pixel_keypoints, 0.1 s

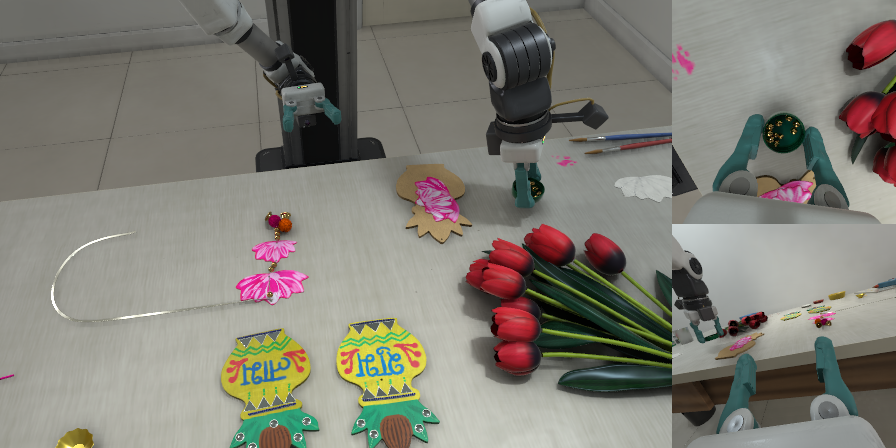R -40 -174 900, 22 59 -78, -97 18 -13, 65. L 269 -54 760, 28 74 61, -40 67 -63, 43. Camera 1311, -3 -69 -72

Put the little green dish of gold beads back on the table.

R463300500 L681346519683473519691435515
